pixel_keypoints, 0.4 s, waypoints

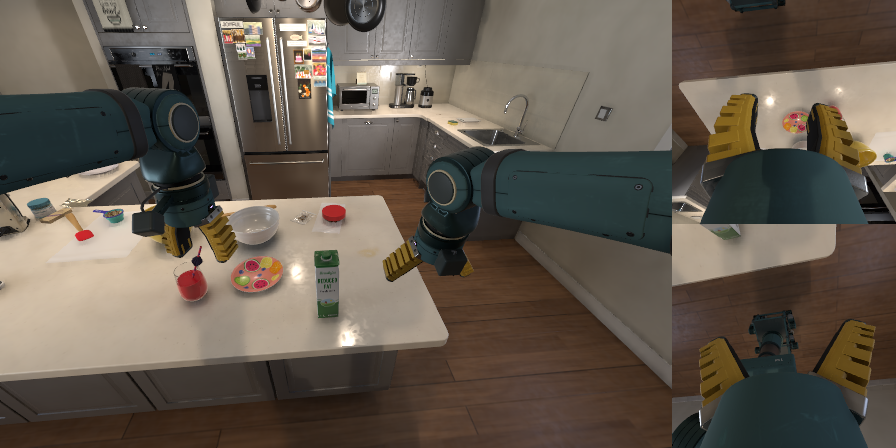R 155 84 475, -1 71 70, 100 -5 7, 87. L -211 40 434, 0 84 55, -99 -9 14, 53. Camera 729, 0 -83 -55

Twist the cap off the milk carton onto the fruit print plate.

R563582657522599681573595678 L395429685397508682420527638
